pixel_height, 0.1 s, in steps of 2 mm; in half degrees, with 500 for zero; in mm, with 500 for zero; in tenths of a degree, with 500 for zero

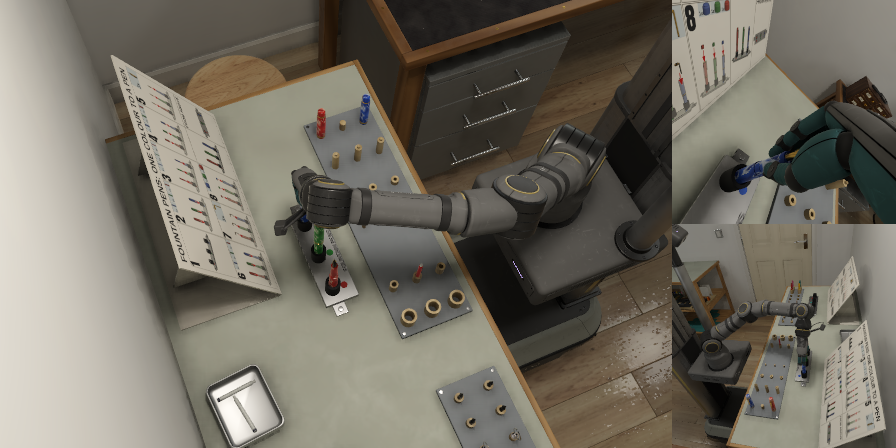R -20 1185 607, 0 100 0, -28 0 96, 4, tips 13 31 104, 17 48 105, 3 47 105. Base. Camera 2148, 3 90 43, 100 -3 0

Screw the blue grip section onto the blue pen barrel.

R303201482500501500496t503512495i499489496m500496498 B500500500
